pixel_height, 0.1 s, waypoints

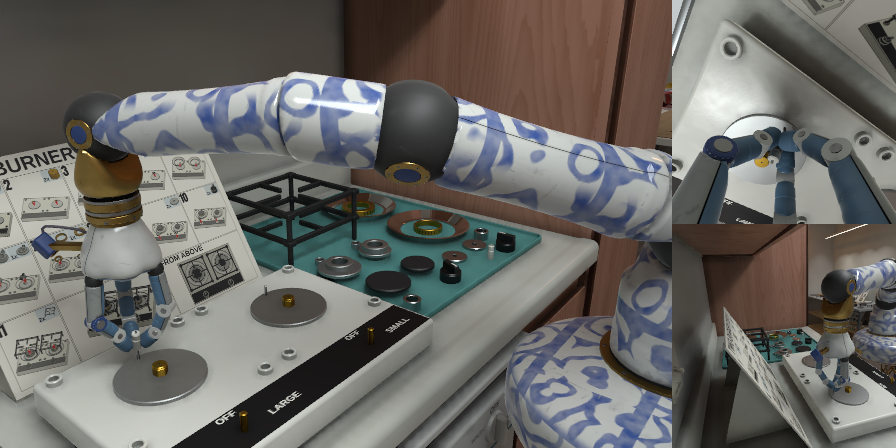R -248 388 642, 0 100 0, 59 0 81, 2, tips 0 -11 146, 4 0 143, -11 8 146. Base. Camera 472, -1 36 93, 100 2 0

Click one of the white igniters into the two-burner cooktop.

R133335084500500500498t500510495i493497496m513491493 B500500500
